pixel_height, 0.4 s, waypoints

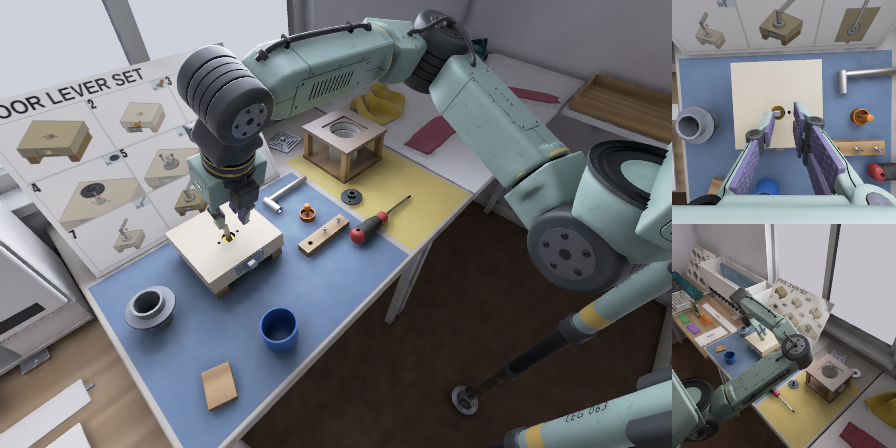R -159 381 354, -24 94 24, 72 1 69, 24. Base. Camera 504, 3 75 67, 100 -4 0

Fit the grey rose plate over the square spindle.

R282188124479539517512 B500500500
